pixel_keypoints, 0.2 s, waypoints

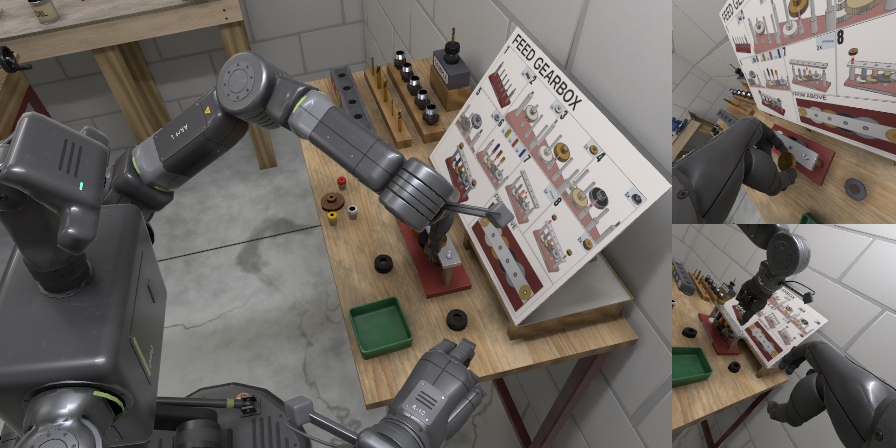R 137 199 632, 40 26 88, 49 -87 3, 51, tips 15 14 124, 23 79 126, 6 79 125, -10 40 66, -21 39 59. L 168 22 815, 9 67 74, -37 72 -60, 12, tips 15 -28 124, 15 -65 125, 6 -45 63, -10 -43 56, -22 -42 51. Base. Camera 782, -10 -66 -74

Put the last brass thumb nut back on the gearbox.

R583737500593770500620697500t500501500i500501499m500499500r500500500l500500499 L617443499611529505613515496t501487496i502512497m500500500r500500500l501500500 B500500500
